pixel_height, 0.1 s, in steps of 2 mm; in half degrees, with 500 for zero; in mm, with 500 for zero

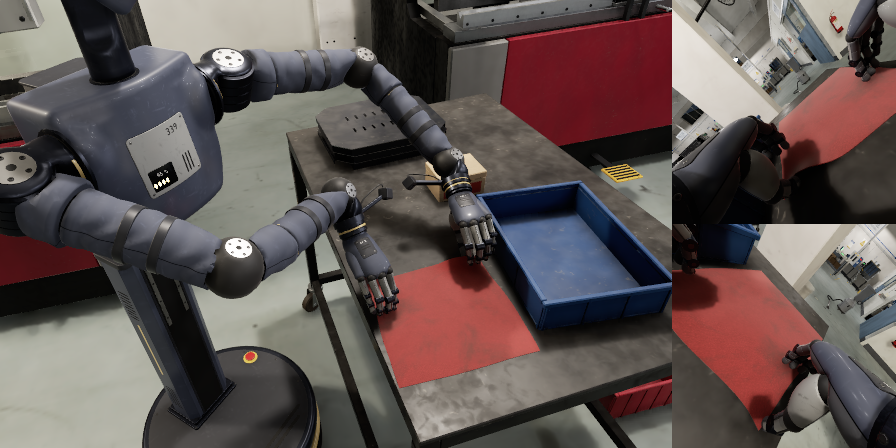R 29 751 722, 2 100 -3, 50 -3 -87, 80, tips 15 -1 124, 21 94 126, 4 94 125, -13 95 122, -28 96 107. L 232 733 801, 12 90 -42, -10 44 89, 41, tips 15 -19 124, 21 -75 125, 4 -74 125, -13 -75 122, -27 -77 109. Camera 1616, -5 61 79, 100 8 0

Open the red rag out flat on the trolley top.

R377292432499500500501t501500499i500500500m500501500r500500500l500500500 L464247445t500501500i500500500m500500500r500500500l500501500
